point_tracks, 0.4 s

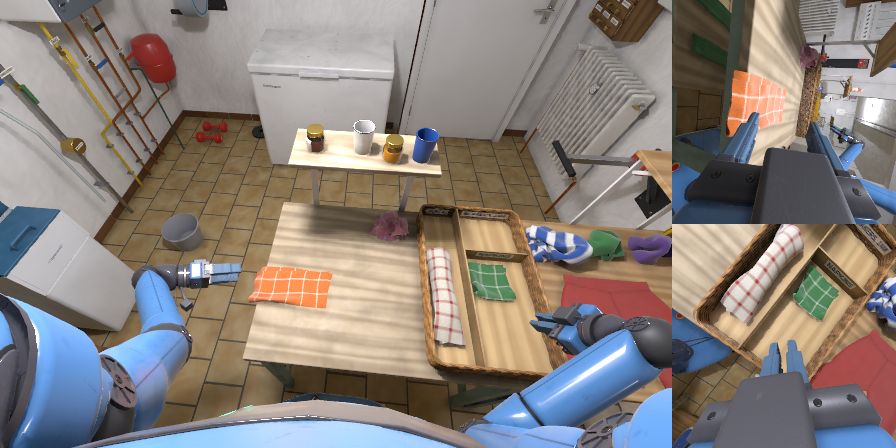R 475 229 677, -11 20 97, 72 -66 21, 12. L -306 149 887, 89 0 45, 39 -48 -79, 68. Base. Head 6 54. Camera 917, 0 -58 -81
0: (589.6, 330.1, 0.560)
1: (536.1, 326.9, 0.674)
2: (544.0, 316.8, 0.680)
10: (190.0, 275.2, 0.833)
11: (236.0, 266.7, 0.853)
12: (232.4, 276.7, 0.922)
base: (0.000, 0.000, 0.000)
head: (0.100, 0.946)

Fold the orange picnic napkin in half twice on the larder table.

0: (589.6, 330.1, 0.560)
1: (536.1, 326.9, 0.673)
2: (544.1, 316.8, 0.680)
10: (189.1, 276.8, 0.832)
11: (234.9, 266.5, 0.852)
12: (231.9, 277.5, 0.920)
